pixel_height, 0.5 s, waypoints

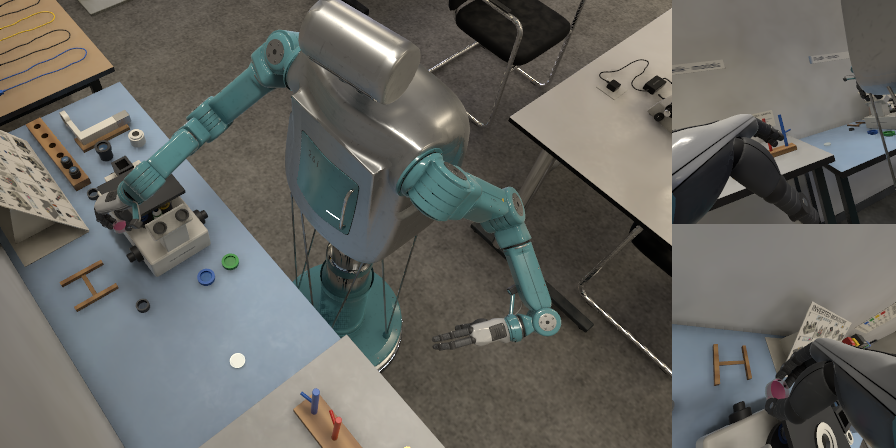R -469 1259 795, 0 100 0, -98 0 19, 28, tips 16 25 124, 22 68 126, 4 68 125. L 351 1320 549, -72 67 16, 64 55 54, 96, tips 15 12 123, 21 -106 124, 4 -106 125. Base. Camera 1471, 5 84 54, 100 -6 0

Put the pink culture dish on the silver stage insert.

R128186210500515500485t500507499i500495499m500497499 L448334150 B500500500
